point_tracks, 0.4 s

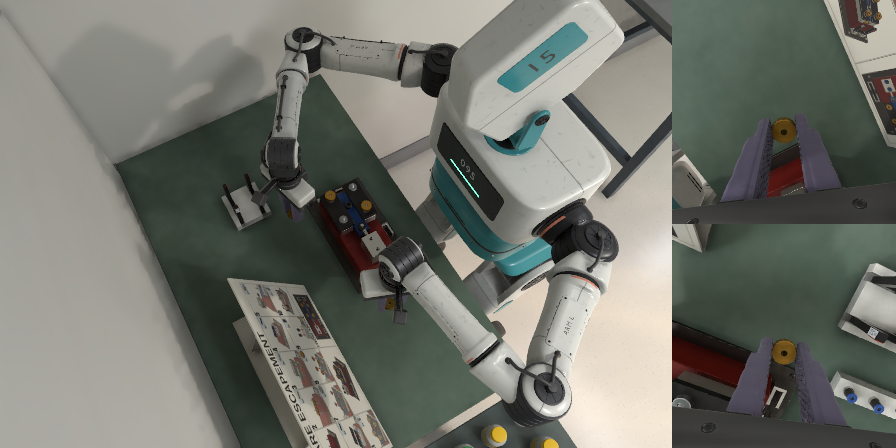R -103 -28 1330, 1 43 90, -69 -65 32, 25. L 114 170 1178, 1 43 90, -99 14 -5, 25. Base. Camera 2118, -1 -42 -91
0: (287.7, 186.9, 1.222)
1: (298.3, 217.3, 1.323)
2: (285.9, 205.3, 1.337)
10: (393.2, 284.3, 1.070)
11: (378.1, 304.3, 1.177)
12: (398.8, 301.3, 1.179)
base: (0.000, 0.000, 0.000)

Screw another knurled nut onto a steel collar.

0: (289.2, 171.4, 1.169)
1: (297.5, 199.8, 1.276)
2: (290.2, 195.9, 1.280)
10: (393.3, 284.3, 1.070)
11: (383.9, 303.5, 1.178)
12: (393.1, 302.1, 1.179)
